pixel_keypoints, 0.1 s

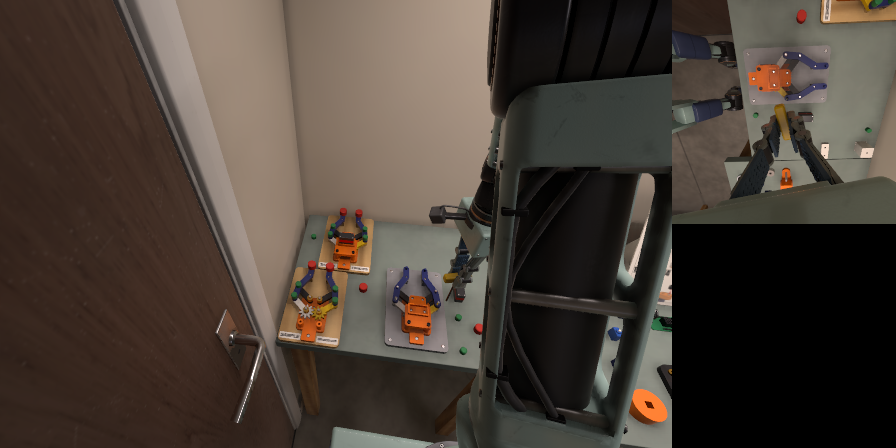R 258 109 679, 0 69 72, -9 -72 69, 14. Base. Camera 1537, 0 -69 -73

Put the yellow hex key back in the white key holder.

R642514508626576515621564499 B500500500
